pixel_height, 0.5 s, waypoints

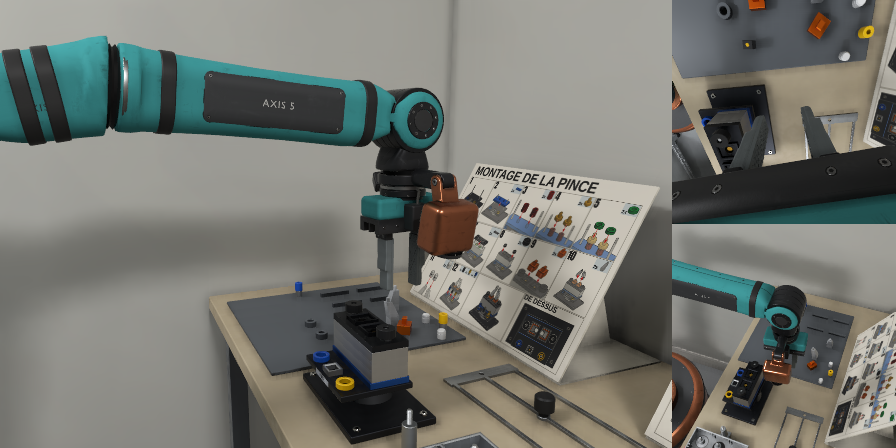R 92 231 757, -1 100 -1, 87 1 49, 39. Camera 364, 0 19 98, 100 1 0

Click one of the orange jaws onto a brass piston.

R406286090501413500500
